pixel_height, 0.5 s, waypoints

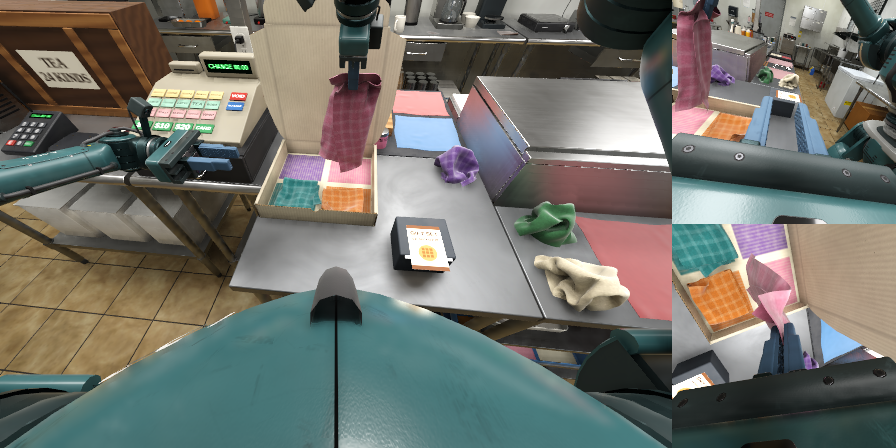R 37 188 529, 4 93 37, 9 -38 92, 3. L -207 261 363, 100 0 -10, -10 0 -100, 28. Base. Head 0 52. Camera 495, 0 79 62, 100 0 0

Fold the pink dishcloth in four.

R352080308500500500499 L227158234501499501500 B499500500 E499500
